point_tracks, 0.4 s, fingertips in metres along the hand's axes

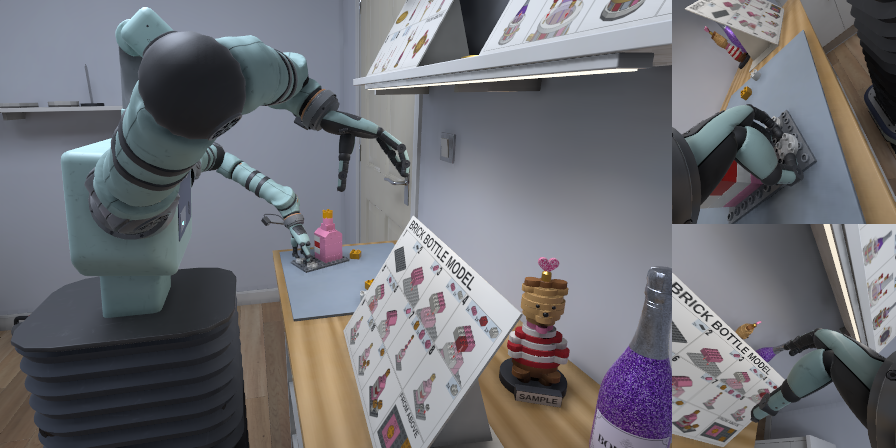R 56 -71 650, 23 97 5, 97 -22 -14, 81, tips 13 -10 103, 18 89 104, 3 89 105. L -107 118 1299, 2 96 28, -62 -21 76, 16, tips 14 -19 90, 14 -59 91, 5 -37 54. Base. Camera 504, -2 -96 -29
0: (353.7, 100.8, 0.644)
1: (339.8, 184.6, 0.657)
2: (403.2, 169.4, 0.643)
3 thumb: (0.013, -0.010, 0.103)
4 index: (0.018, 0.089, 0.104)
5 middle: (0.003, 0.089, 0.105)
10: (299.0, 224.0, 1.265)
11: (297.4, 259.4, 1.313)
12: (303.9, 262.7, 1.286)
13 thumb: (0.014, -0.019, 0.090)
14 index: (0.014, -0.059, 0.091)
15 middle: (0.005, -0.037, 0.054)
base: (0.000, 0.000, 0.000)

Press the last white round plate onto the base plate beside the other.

0: (353.9, 100.9, 0.644)
1: (340.0, 184.7, 0.657)
2: (403.4, 169.4, 0.643)
10: (299.2, 222.5, 1.264)
11: (297.9, 258.2, 1.311)
12: (303.6, 261.0, 1.286)
13 thumb: (0.014, -0.021, 0.090)
14 index: (0.015, -0.056, 0.090)
15 middle: (0.005, -0.037, 0.055)
